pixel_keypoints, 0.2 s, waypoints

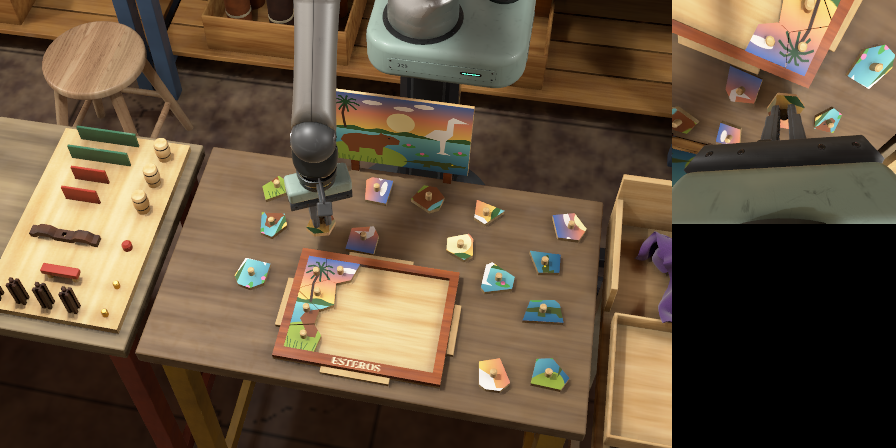R -27 -10 1742, 5 58 81, -97 23 -11, 11. Base. Camera 1480, -5 -58 -81

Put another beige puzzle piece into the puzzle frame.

R487457484498514485484520485 B500500500
